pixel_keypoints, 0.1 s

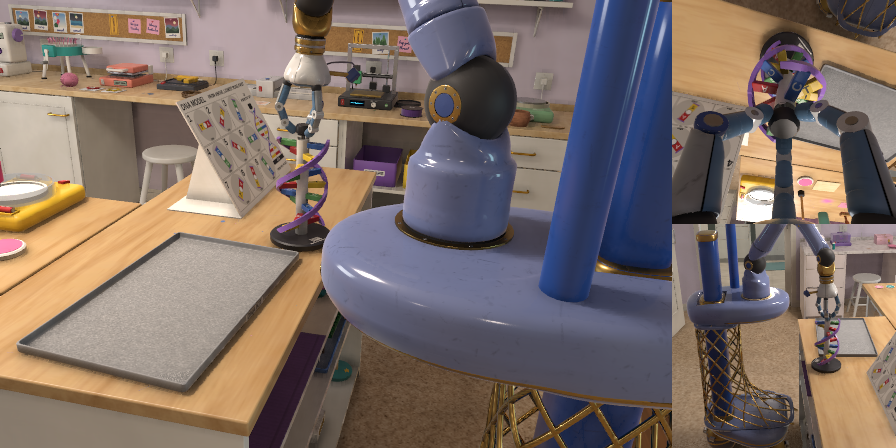R -67 -196 1156, -10 91 40, -47 31 -82, 26, tips 0 -21 145, 19 10 145, -18 10 145. Base. Camera 1270, 4 -92 -38

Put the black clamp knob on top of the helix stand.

R470267498472356492461358510t500512495i486492494m511492494 B500500500
